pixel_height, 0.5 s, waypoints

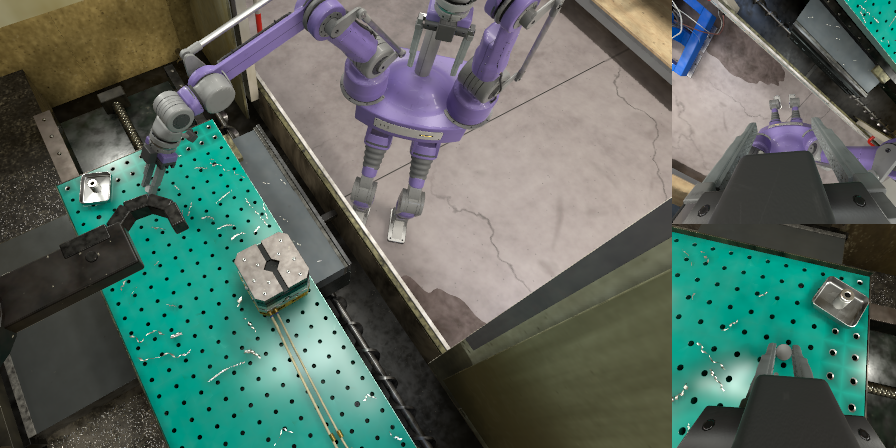R -419 1059 598, -42 84 -35, -65 0 76, 23. L 242 721 717, 0 100 0, -97 0 23, 80. Camera 1096, 5 90 43, 100 -6 0

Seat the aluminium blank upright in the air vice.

R152183077500496500477 L432064375
